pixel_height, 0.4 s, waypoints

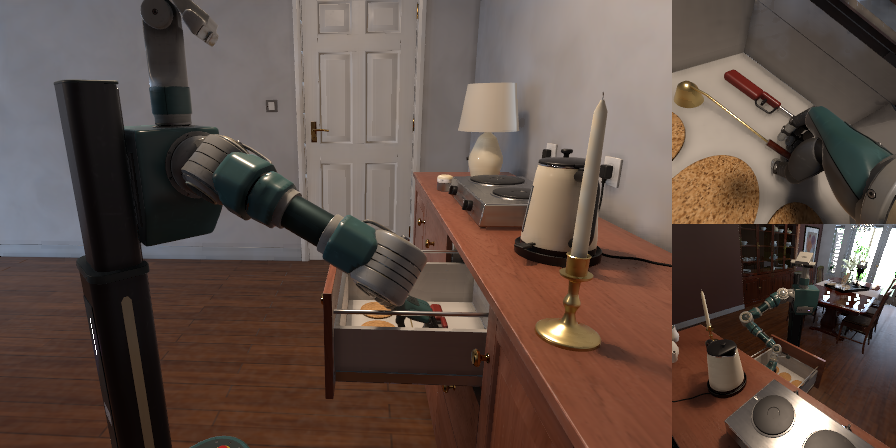R 197 574 971, 7 98 16, 99 -9 7, 29, tips 15 23 124, 21 68 126, 4 67 125, -13 68 121, -28 69 109. Camera 590, 0 27 96, 100 1 0

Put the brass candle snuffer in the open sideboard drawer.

R415320052500500500504t501500500i500502499m500502500r500502500l500503500
